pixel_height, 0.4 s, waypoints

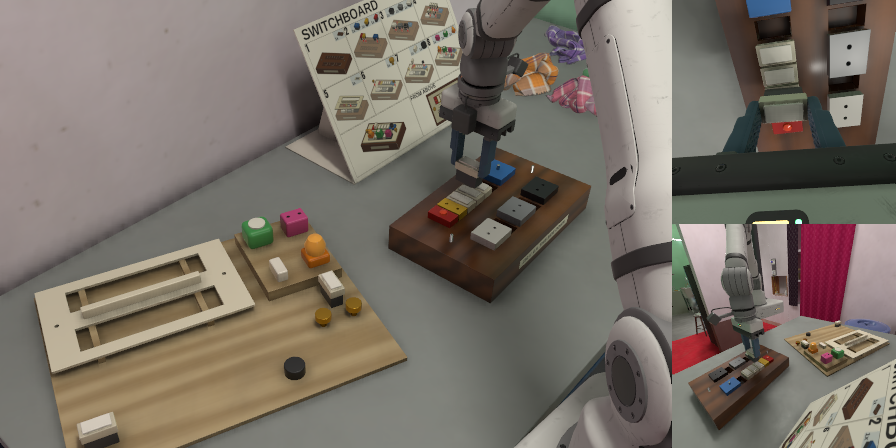R 213 655 981, 0 100 0, 72 0 -70, 44. Base. Camera 788, -1 62 78, 100 1 0

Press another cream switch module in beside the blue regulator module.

R486157109500495500488 B500500500
